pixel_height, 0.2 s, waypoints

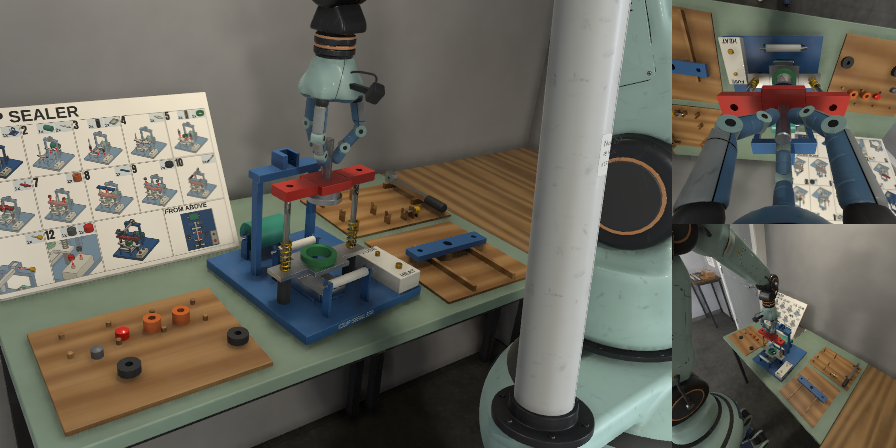R 9 316 911, 0 100 0, -98 0 -19, 9, tips 0 -14 146, 12 6 146, -10 5 146. Base. Camera 571, 3 43 90, 100 -7 0

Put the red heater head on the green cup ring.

R325155254500499499499t500520489i478484483m523486481 B500500500
